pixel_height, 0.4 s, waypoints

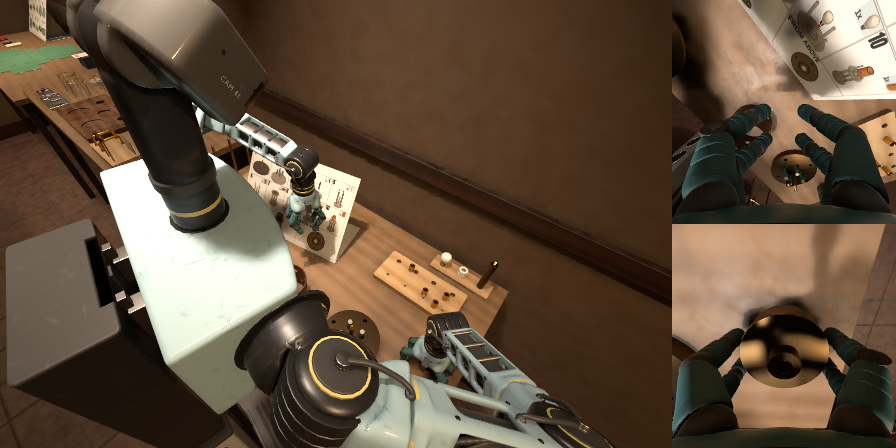R 244 827 281, 0 100 0, 75 0 -66, 81, tips 18 -48 131, 19 49 131, -19 48 131, -19 -48 131. L -74 666 630, 0 100 0, 94 0 33, 27, tips 19 22 131, 19 -21 131, -19 -21 131, -19 21 131. Base. Camera 857, 2 72 69, 100 -2 0

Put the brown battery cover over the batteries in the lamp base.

R423365036500500500479t500515500i500476499m500477499r500524499 L305224191500500500501t500500500i500500500m500500500r500500500 B500500500
